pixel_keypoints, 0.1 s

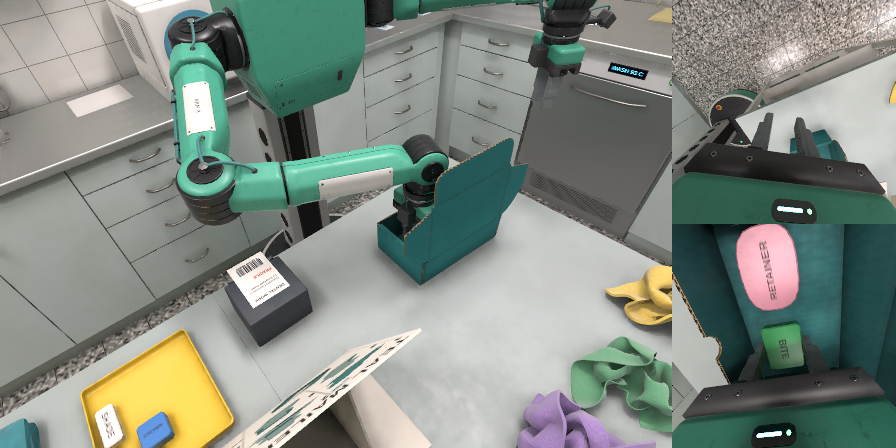R 176 35 824, 9 72 68, 55 53 -64, 51. L 439 -265 809, 10 72 68, 6 68 -73, 32. Camera 625, -10 -72 -68

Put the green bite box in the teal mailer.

R583459502567506507593540496 L721225500709321500698305500
